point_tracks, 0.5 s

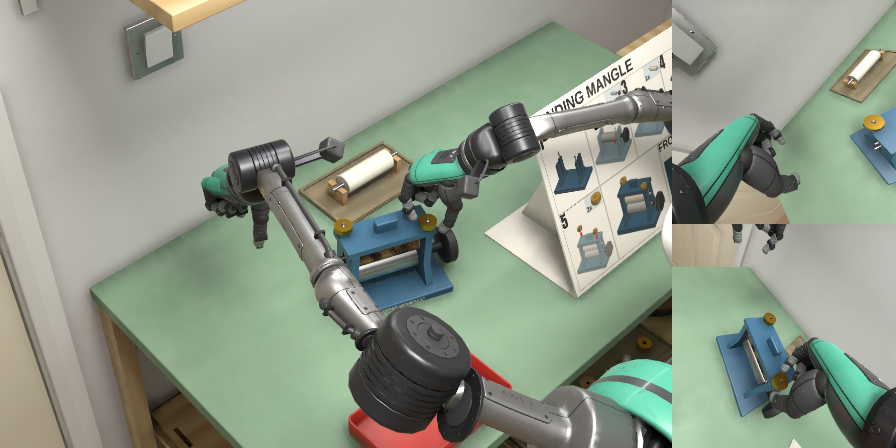R 137 -7 1455, 0 72 70, -87 -34 35, 21, tips 15 22 124, 15 72 126, 6 43 74, -10 41 66, -21 39 60. L -120 0 1362, 0 72 70, 43 63 -64, 32, tips 15 -15 124, 15 -79 125, 6 -44 74, -10 -40 66, -22 -39 60. Base. Camera 1967, 1 -71 -70
0: (432.9, 156.5, 1.371)
1: (439.7, 223.1, 1.448)
2: (414.8, 213.6, 1.462)
3: (0.015, 0.022, 0.124)
4: (0.015, 0.072, 0.126)
5: (0.006, 0.043, 0.074)
6: (-0.010, 0.041, 0.066)
7: (-0.021, 0.039, 0.060)
10: (243.3, 157.4, 1.278)
11: (255.6, 235.2, 1.345)
12: (241.5, 211.6, 1.379)
13: (0.015, -0.015, 0.124)
14: (0.015, -0.079, 0.125)
15: (0.006, -0.044, 0.074)
16: (-0.010, -0.040, 0.066)
17: (-0.022, -0.039, 0.060)
base: (0.000, 0.000, 0.000)

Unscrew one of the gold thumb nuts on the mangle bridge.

0: (431.9, 156.8, 1.372)
1: (432.9, 227.5, 1.442)
2: (419.8, 209.9, 1.469)
3: (0.016, 0.022, 0.124)
5: (0.006, 0.044, 0.074)
10: (243.1, 157.5, 1.278)
11: (255.5, 235.3, 1.345)
12: (241.4, 211.7, 1.379)
14: (0.015, -0.080, 0.125)
15: (0.006, -0.043, 0.074)
17: (-0.021, -0.039, 0.060)
